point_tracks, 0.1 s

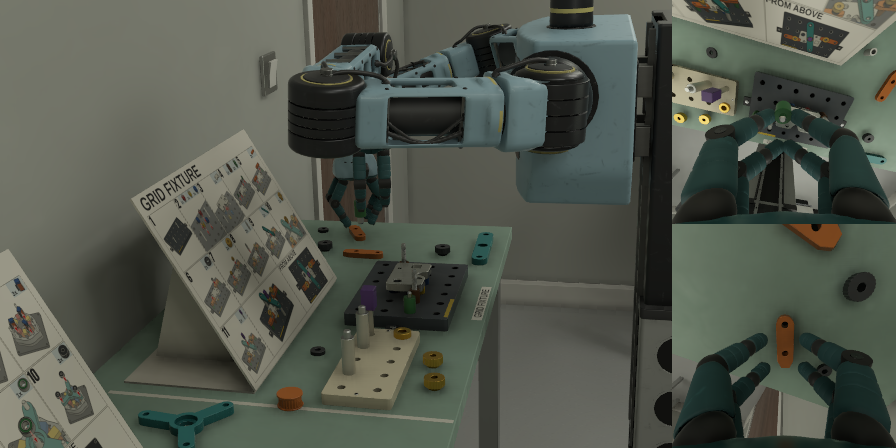R 41 -14 1891, 5 95 30, -98 11 -18, 32, tips 19 -24 131, 19 24 131, -19 24 131, -19 -24 131. L 57 -38 1492, 5 96 29, 2 -29 96, 13, tips 19 13 130, 19 -16 131, -19 -7 128, -19 6 128. Base. Camera 596, -5 -95 -30
0: (353.3, 155.9, 1.855)
1: (369.0, 214.3, 1.895)
2: (343.0, 217.1, 1.886)
3: (0.019, -0.024, 0.131)
4: (0.019, 0.024, 0.131)
5: (-0.019, 0.024, 0.131)
6: (-0.019, -0.024, 0.131)
10: (368.7, 121.4, 1.458)
11: (371.6, 195.4, 1.508)
12: (372.0, 201.0, 1.476)
13: (0.019, 0.013, 0.130)
14: (0.019, -0.016, 0.131)
15: (-0.019, -0.007, 0.128)
16: (-0.019, 0.006, 0.128)
base: (0.000, 0.000, 0.000)

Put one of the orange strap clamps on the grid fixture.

0: (353.4, 155.9, 1.855)
1: (369.0, 214.3, 1.896)
2: (343.2, 217.1, 1.886)
10: (388.5, 123.8, 1.532)
11: (389.2, 195.1, 1.577)
12: (392.7, 198.2, 1.559)
13: (0.019, 0.006, 0.128)
14: (0.019, -0.003, 0.126)
15: (-0.019, -0.003, 0.126)
16: (-0.019, 0.003, 0.126)
